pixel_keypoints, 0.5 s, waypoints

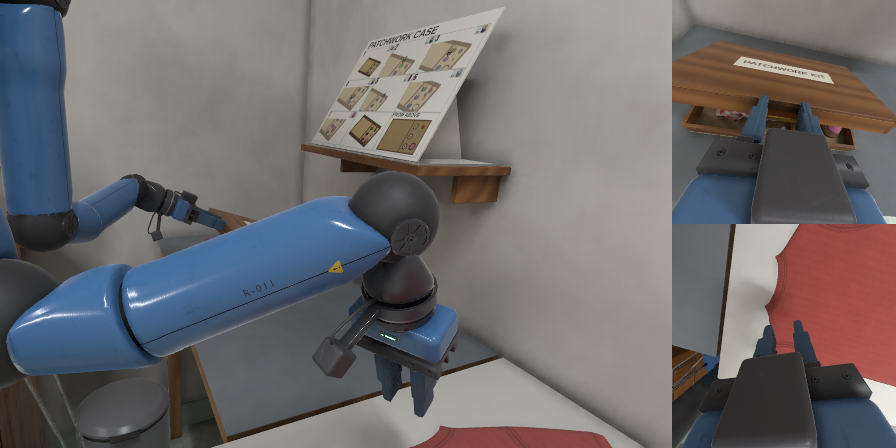R 79 185 451, 14 86 50, 80 20 -56, 28. L -323 -4 1116, 77 35 52, 47 24 -85, 44. Base. Camera 420, 6 -97 -24

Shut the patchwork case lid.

R563627500 L333501504377527508373520500 B500500500
